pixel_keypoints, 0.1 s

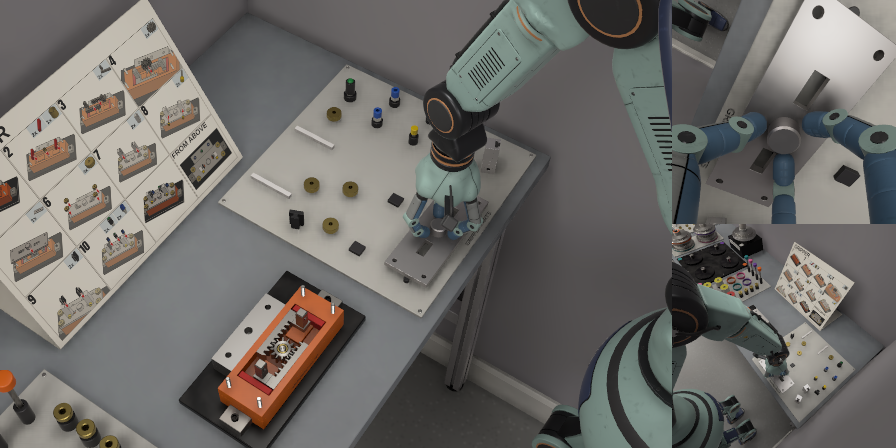R 154 0 1383, -2 62 79, -83 -45 33, 32, tips 0 -24 147, 21 12 146, -21 12 146. Base. Camera 1153, 0 -58 -81

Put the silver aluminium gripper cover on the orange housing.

R611419500615508501589489499t500505500i497498500m504498500
